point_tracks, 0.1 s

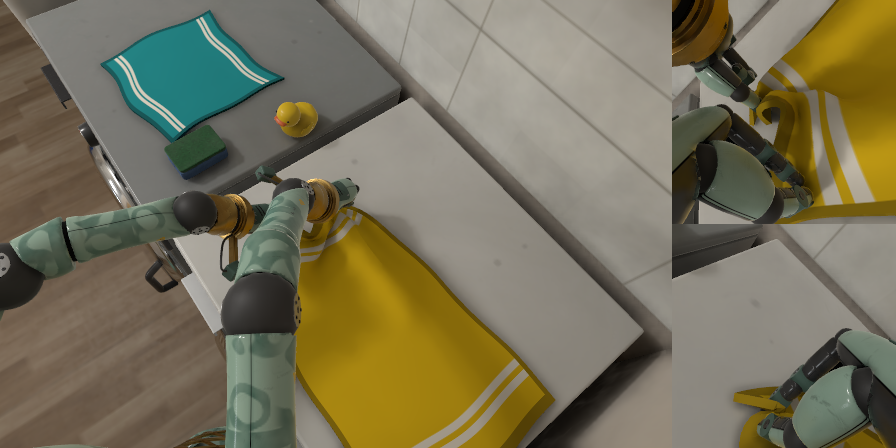R -2 -27 787, -10 37 92, 82 -50 29, 0, tips 12 23 104, 15 34 102, 5 38 53. L -98 28 755, 0 49 87, -79 53 -30, 0, tips 13 -28 104, 15 -41 105, 5 -37 62. Camera 710, 6 -44 -90
0: (341.6, 176.1, 0.676)
1: (329.1, 210.6, 0.784)
2: (338.5, 205.0, 0.790)
3: (0.012, 0.023, 0.104)
4: (0.015, 0.034, 0.102)
5: (0.005, 0.038, 0.053)
10: (267.8, 202.3, 0.650)
11: (272.1, 243.0, 0.752)
12: (282.0, 236.6, 0.758)
13: (0.013, -0.028, 0.104)
14: (0.015, -0.041, 0.105)
15: (0.005, -0.037, 0.062)

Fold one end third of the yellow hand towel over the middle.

0: (341.8, 176.1, 0.677)
1: (329.3, 210.5, 0.785)
2: (338.6, 205.0, 0.791)
3: (0.017, 0.058, 0.087)
4: (0.023, 0.007, 0.080)
10: (267.3, 204.4, 0.653)
11: (271.4, 244.7, 0.755)
12: (281.4, 238.2, 0.761)
13: (0.012, -0.032, 0.104)
14: (0.014, -0.038, 0.104)
